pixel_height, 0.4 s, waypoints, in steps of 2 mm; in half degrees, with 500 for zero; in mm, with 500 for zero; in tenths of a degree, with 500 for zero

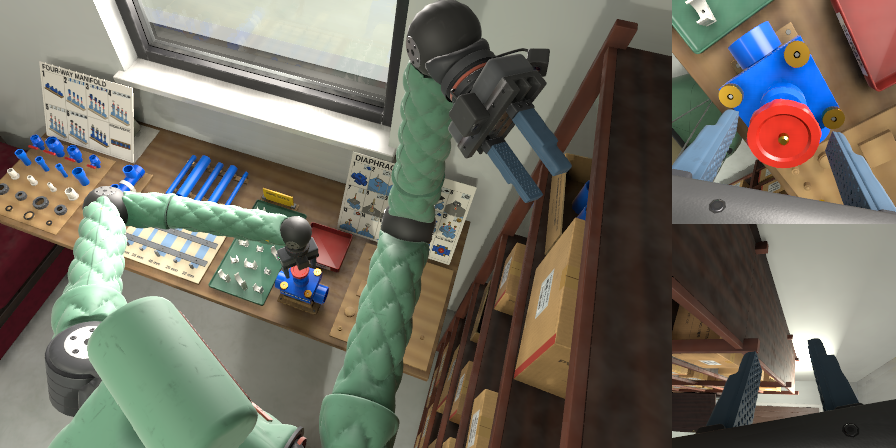R 216 392 314, 41 13 -90, 19 -98 -5, 40. L -100 1309 687, 0 100 0, 91 0 41, 75. Base. Camera 1482, 1 84 55, 100 -1 0

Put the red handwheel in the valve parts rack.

R540176546 L299269085501500501500 B500500500
